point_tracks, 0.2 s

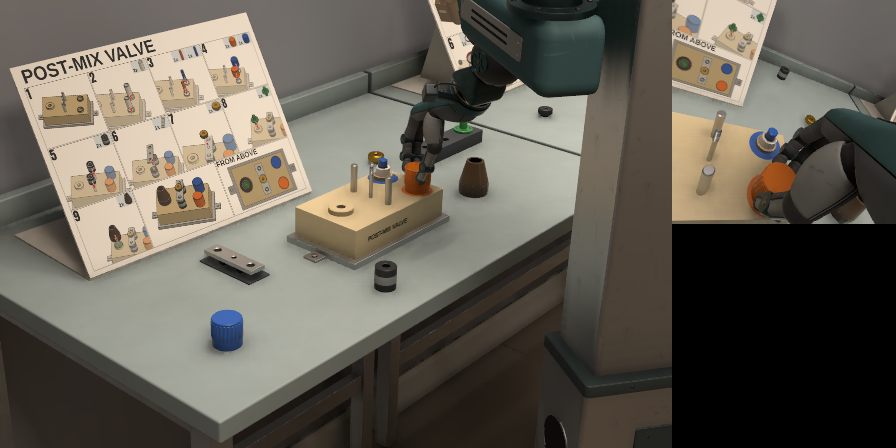R 120 -82 1654, -22 91 35, -34 -41 85, 31, tips 19 24 125, 22 69 126, 4 70 125. Base. Camera 731, 1 -90 -43
0: (436.9, 90.5, 1.612)
1: (423.3, 174.2, 1.633)
2: (409.6, 161.5, 1.676)
3: (0.019, 0.024, 0.125)
4: (0.022, 0.069, 0.126)
5: (0.004, 0.070, 0.125)
base: (0.000, 0.000, 0.000)

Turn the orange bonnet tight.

0: (423.9, 89.7, 1.603)
1: (428.2, 174.1, 1.631)
2: (404.7, 161.2, 1.673)
3: (0.018, 0.021, 0.125)
4: (0.022, 0.073, 0.126)
5: (0.004, 0.074, 0.125)
